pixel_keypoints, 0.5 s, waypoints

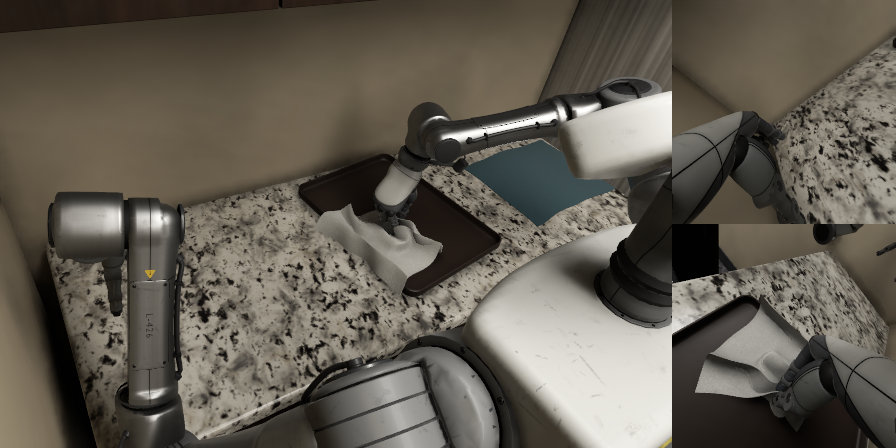R 132 -7 1130, 8 51 86, -72 63 -30, 0, tips 17 39 135, 18 56 136, 7 49 68, -11 46 60. L -347 83 797, -11 75 66, 51 61 -61, 104, tips 9 10 133, 25 -112 135, 7 -113 135, -11 -113 131. Camera 766, 11 -75 -66

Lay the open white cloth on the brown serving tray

R609410557595466540589471536t501516495i502486494m500500499r500500501 L262492499287621500268540499
